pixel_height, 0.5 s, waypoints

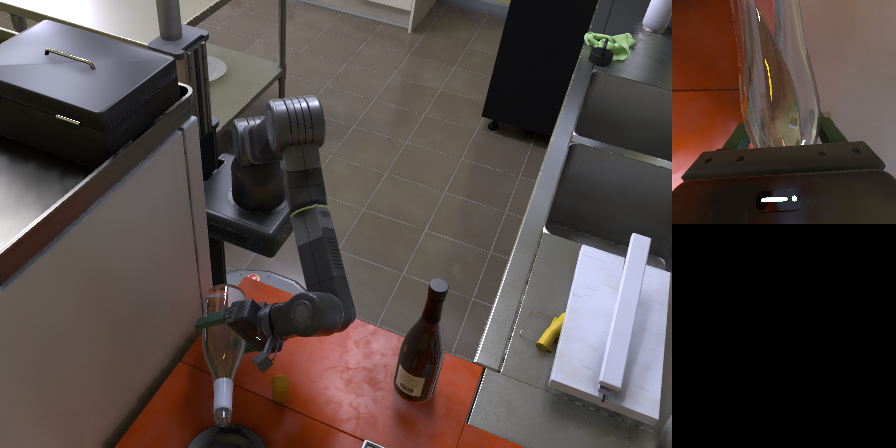R -157 1012 775, -79 58 20, -59 -81 2, 79. Camera 1106, 4 68 74, 100 -7 0

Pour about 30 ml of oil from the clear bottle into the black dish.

R218337088511500501490
